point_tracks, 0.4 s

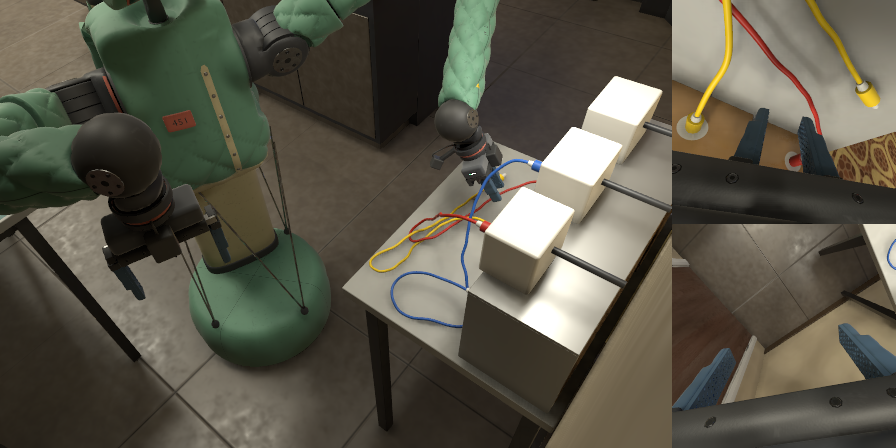R -208 63 714, 10 65 76, 89 -39 22, 110. L 363 -77 1199, 55 65 52, 31 -74 60, 32. Base. Camera 974, -10 -64 -76
0: (147.7, 210.4, 0.623)
1: (133.3, 290.0, 0.700)
2: (225.8, 250.0, 0.728)
10: (473.4, 150.4, 1.137)
11: (497.3, 180.9, 1.215)
12: (494.2, 197.2, 1.183)
base: (0.000, 0.000, 0.000)

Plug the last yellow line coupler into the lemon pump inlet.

0: (147.3, 212.6, 0.623)
1: (132.9, 292.0, 0.699)
2: (225.5, 251.8, 0.728)
10: (467.4, 144.2, 1.158)
11: (485.4, 166.4, 1.254)
12: (492.4, 181.9, 1.220)
base: (0.000, 0.000, 0.001)
